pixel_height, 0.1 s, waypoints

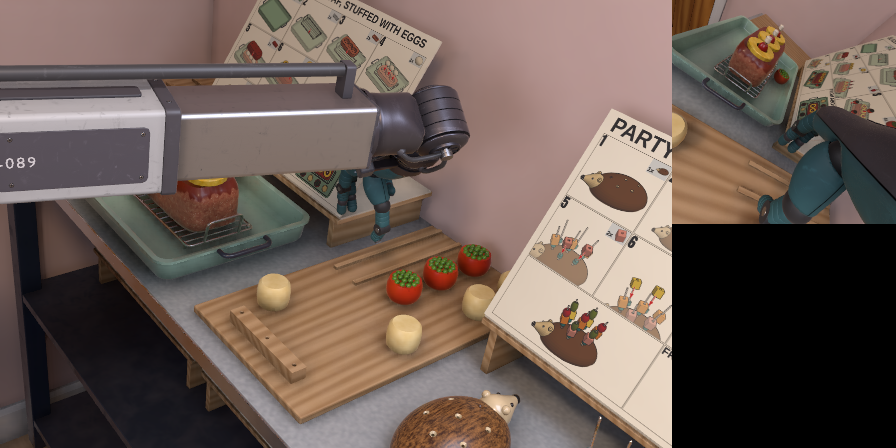R 109 613 1031, 4 100 3, -50 -1 87, 63, tips 15 8 122, 24 87 123, 6 86 123, -9 32 78, -18 32 70. Base. Camera 731, 6 52 85, 99 -12 0

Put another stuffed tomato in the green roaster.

R376224116500505499501t500500500i500500500m500500500r500500499l500500500 B500500500
